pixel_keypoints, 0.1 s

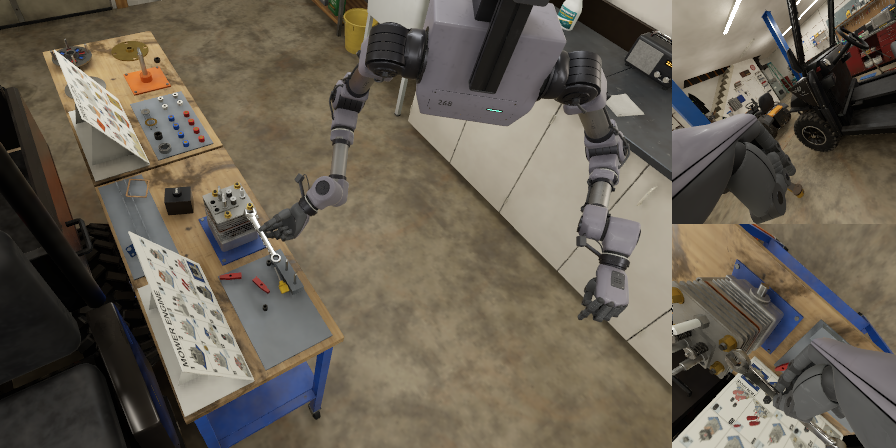R -215 17 1362, -85 36 -38, -15 54 83, 0, tips 16 41 124, 21 53 124, 5 51 125, -12 42 57, -28 40 51. L 616 228 1149, -26 80 53, 18 -50 85, 0, tips 21 -44 80, 20 -47 125, 5 -44 74, -11 -40 66, -27 -37 60. Base. Camera 1256, 9 -61 -78

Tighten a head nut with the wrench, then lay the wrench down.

R462486501427504501427509501t500505498i500497498m500496498r500500500l500500500 L773582500t500499500i500500500m500500500r500500500l500500500 B500500500
